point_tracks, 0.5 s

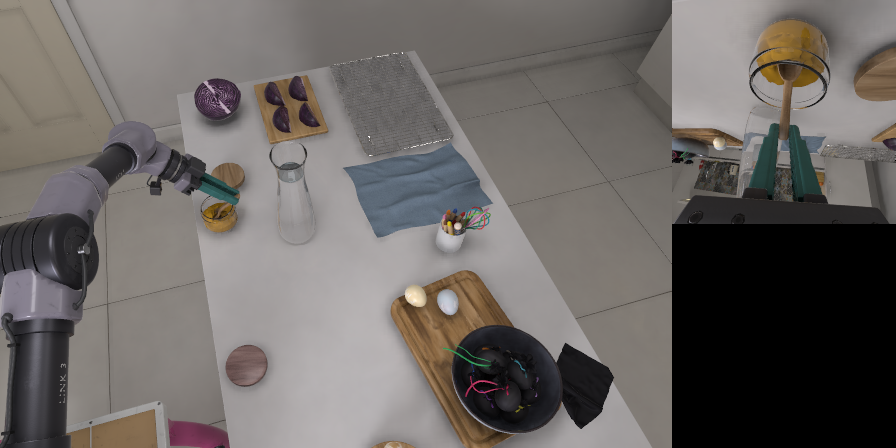R -241 -65 1160, 72 38 58, -6 -80 60, 12. Camera 1013, 0 -57 -82
0: (186.2, 172.8, 1.091)
1: (231.5, 200.8, 1.150)
2: (232.5, 190.2, 1.169)

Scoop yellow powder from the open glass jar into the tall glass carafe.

0: (186.8, 172.3, 1.090)
1: (231.4, 200.0, 1.153)
2: (232.2, 191.4, 1.169)
